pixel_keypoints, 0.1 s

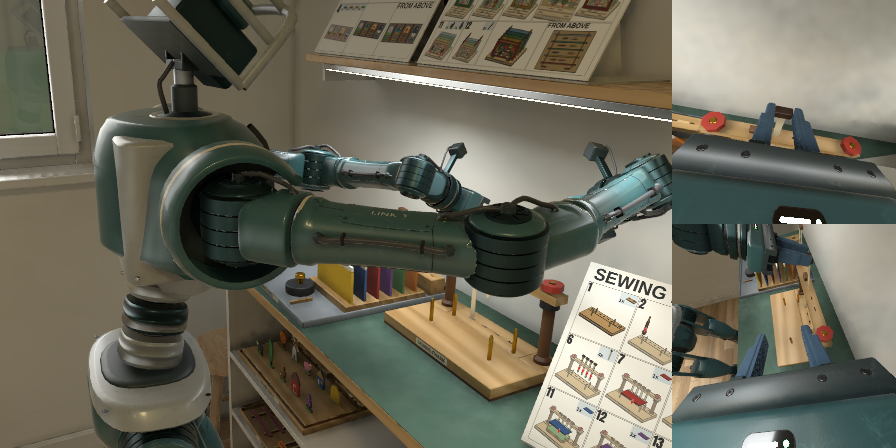R 339 18 1023, -39 36 85, 88 -13 45, 47. L 301 -14 1238, 77 33 55, 47 28 -83, 25. Base. Camera 615, 2 -95 -30

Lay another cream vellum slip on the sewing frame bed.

R763473500 L610482509654515517648510500 B500500500
